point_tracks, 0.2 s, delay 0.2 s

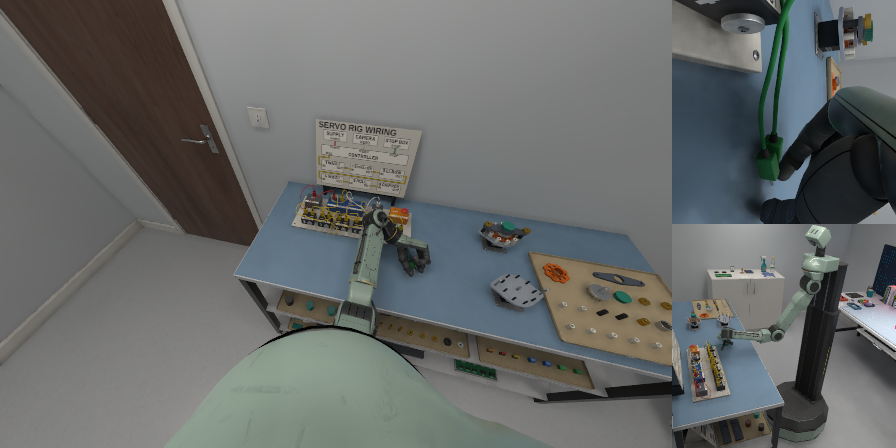R 301 175 846, 24 96 14, 95 -26 18, 10, tips 20 36 149, 21 77 150, 8 52 90, -13 49 80. Base. Head -8 50. Camera 778, 0 -65 -76
0: (408.7, 239.2, 0.829)
1: (411.3, 270.6, 0.844)
2: (418.3, 268.2, 0.849)
3: (0.020, 0.036, 0.149)
4: (0.021, 0.077, 0.150)
5: (0.008, 0.052, 0.090)
6: (-0.013, 0.049, 0.080)
base: (0.000, 0.000, 0.000)
head: (-0.133, 0.869)

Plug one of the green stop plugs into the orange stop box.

0: (405.0, 233.1, 0.848)
1: (407.5, 263.9, 0.863)
2: (414.4, 261.6, 0.868)
4: (0.021, 0.078, 0.150)
head: (-0.131, 0.869)
